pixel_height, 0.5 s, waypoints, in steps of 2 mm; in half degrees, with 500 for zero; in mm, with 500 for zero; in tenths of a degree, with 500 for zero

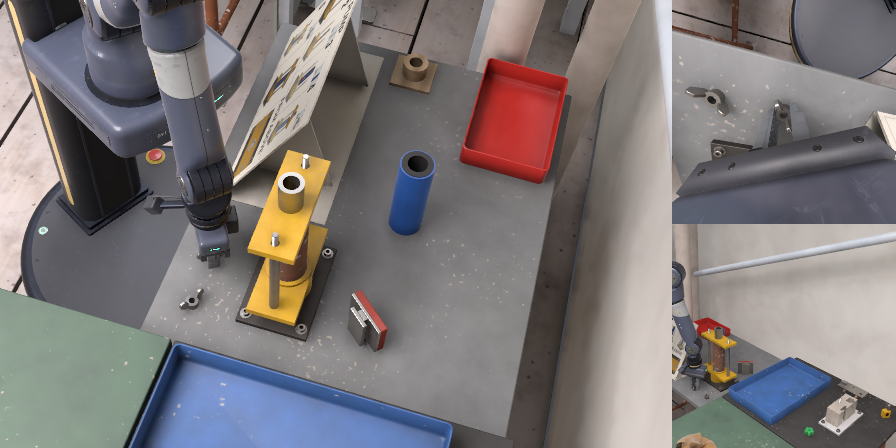R -125 1324 810, -1 100 1, -25 -1 97, 20. Base. Camera 2080, 5 83 55, 100 -6 0

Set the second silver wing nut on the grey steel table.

R211254377500500500513 B500500500
